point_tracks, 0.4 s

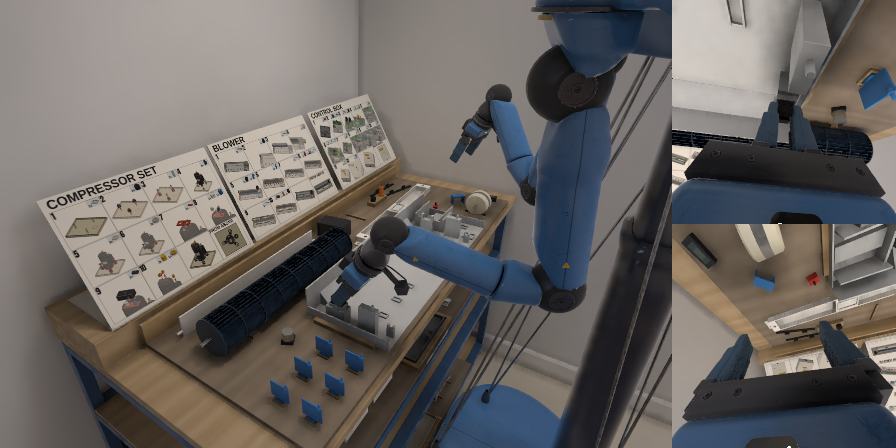R 433 -239 1426, -29 67 68, -69 34 -63, 94. L 13 166 952, -41 65 65, -57 37 -73, 19. Base. Camera 666, -2 -89 -46
0: (479.9, 123.9, 1.344)
1: (469.6, 149.4, 1.462)
2: (452.9, 157.3, 1.390)
10: (364.4, 265.2, 0.874)
11: (335.7, 300.1, 0.937)
12: (345.3, 291.4, 0.966)
base: (0.000, 0.000, 0.000)

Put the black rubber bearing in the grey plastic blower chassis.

0: (478.9, 123.7, 1.343)
1: (468.8, 149.2, 1.461)
2: (452.0, 157.1, 1.389)
10: (363.0, 269.2, 0.879)
11: (338.3, 302.4, 0.949)
12: (343.2, 297.9, 0.964)
